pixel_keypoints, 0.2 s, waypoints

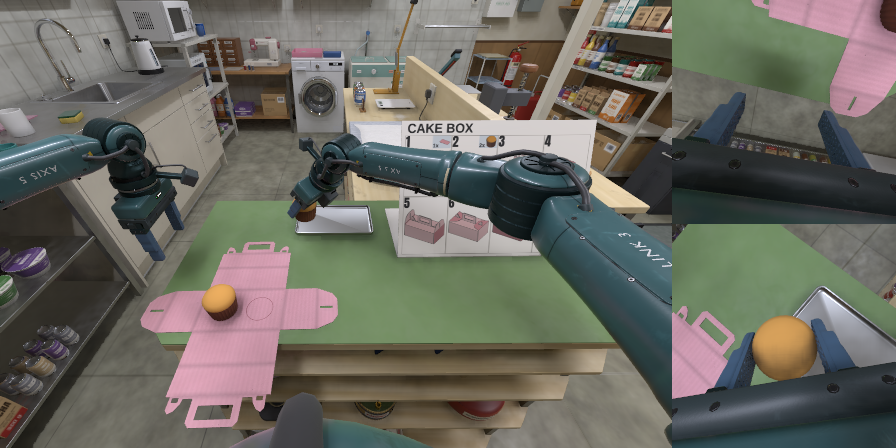R -83 -44 663, -45 41 79, 61 -50 61, 57. L -344 31 554, 0 77 63, 3 63 -77, 80. Base. Head -6 39. Camera 1342, 0 -77 -64

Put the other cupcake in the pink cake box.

R480447447449497457470475453 L306446500321547499343498499 B500501500
